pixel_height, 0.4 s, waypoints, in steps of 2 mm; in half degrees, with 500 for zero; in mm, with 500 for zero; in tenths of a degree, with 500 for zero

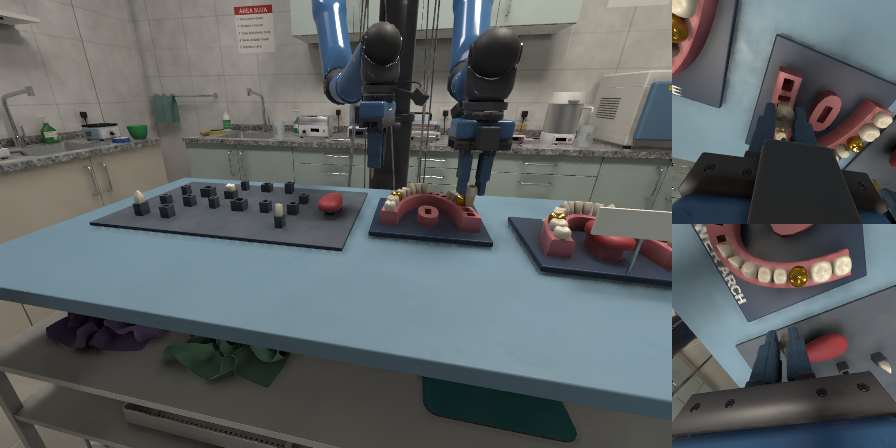R 87 134 681, 0 100 0, -42 0 -91, 13. L 255 162 569, 0 100 0, -100 0 6, 23. Base. Camera 1151, 0 38 92, 100 0 0

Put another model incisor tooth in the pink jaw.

R375160509500500500487 L469194488500500500478 B500500500
